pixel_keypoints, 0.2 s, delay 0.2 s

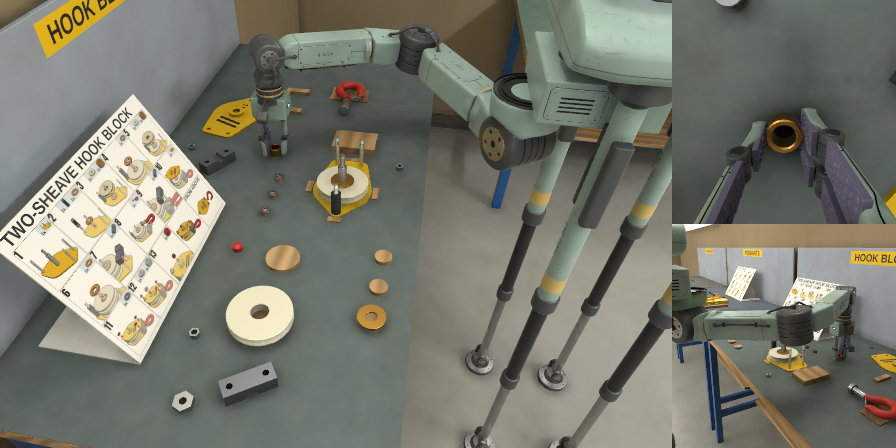R -154 -198 1295, 0 73 68, -98 -12 13, 30. Base. Camera 1603, 0 -73 -68

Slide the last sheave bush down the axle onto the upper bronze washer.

R439308477449373479435371478 B500500500
